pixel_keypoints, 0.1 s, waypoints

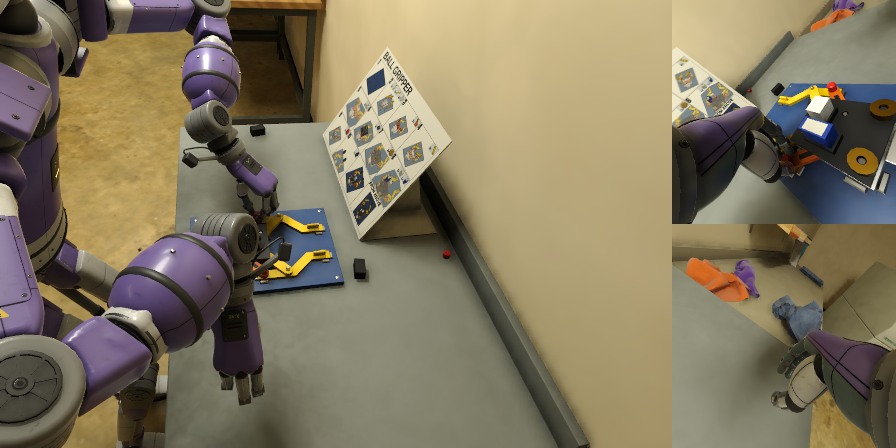R -132 229 672, -10 71 70, 22 70 -68, 28, tips 15 25 124, 24 68 125, 6 69 125, -10 40 66. L -174 -24 987, -9 70 71, -95 -28 16, 6, tips 14 -34 124, 24 -55 125, 5 -54 124, -10 -43 56. Base. Camera 1575, 10 -71 -70

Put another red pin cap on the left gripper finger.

R410660500412704498415744503t500500500i500499500m500500500r500500500 L421416498418479497426483498t504476490i497510496m500507497r500501500 B500500500
